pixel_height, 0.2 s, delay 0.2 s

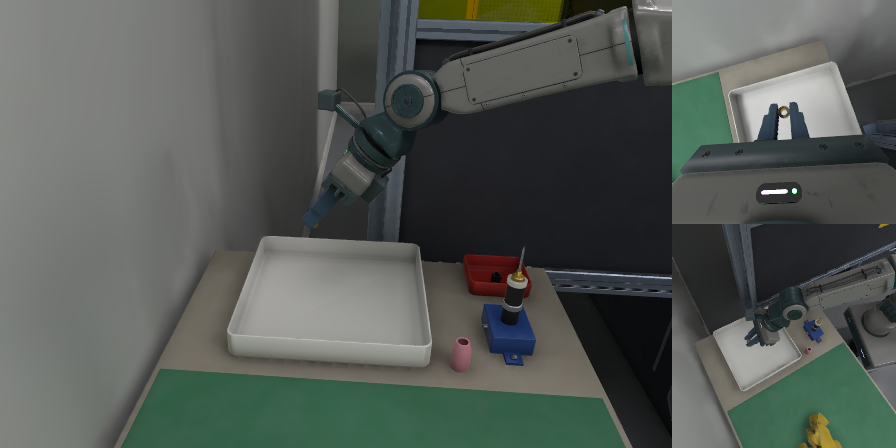R -23 358 709, -58 80 16, 26 0 96, 15. Camera 523, 1 46 89, 100 -2 0

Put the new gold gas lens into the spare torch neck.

R382205191499505499486
